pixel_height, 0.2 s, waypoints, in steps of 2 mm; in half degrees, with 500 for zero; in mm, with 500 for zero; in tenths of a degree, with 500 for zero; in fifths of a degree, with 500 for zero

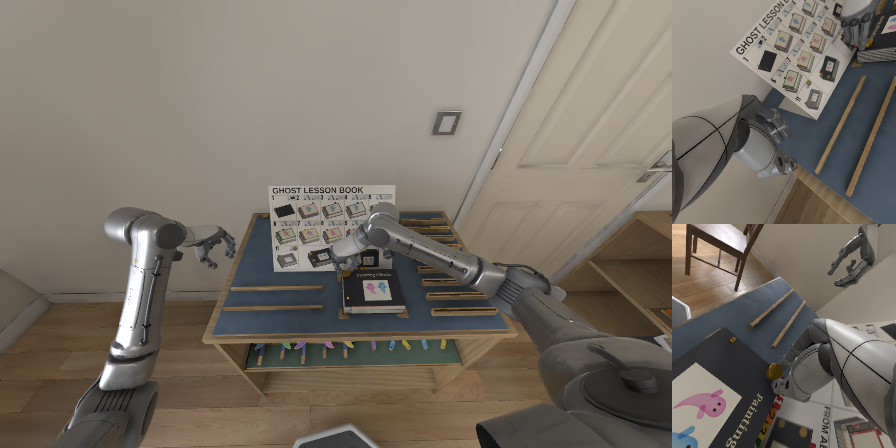R 28 597 442, 2 100 8, -99 3 -13, 8, tips 15 30 134, 17 60 136, 7 49 68, -11 47 60. L -334 511 419, 0 100 0, -51 0 -86, 33, tips 15 -26 134, 26 -75 135, 7 -75 136, -11 -43 71. Base. Head -12 41. Camera 1464, 0 67 75, 100 0 0

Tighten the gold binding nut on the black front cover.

R343270434500500500492t500509498i502489496m500500500r500500500 L220258477500500500501t500500500m500500500r500500500 B500500500
